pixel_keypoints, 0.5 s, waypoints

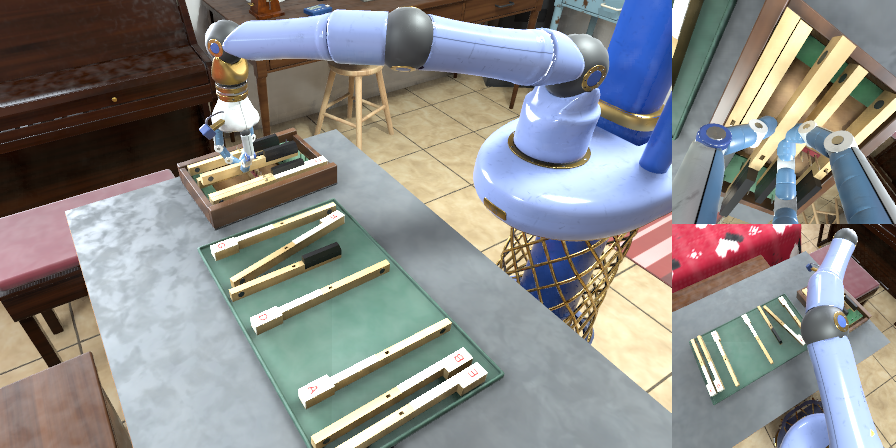R -200 -129 1051, -1 78 62, -58 -51 64, 5, tips 0 -16 145, 4 6 144, -6 6 144. Base. Camera 675, 0 -76 -65

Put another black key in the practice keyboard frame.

R401336507413422497400406515t500531478i468478466m531480468 B500500500
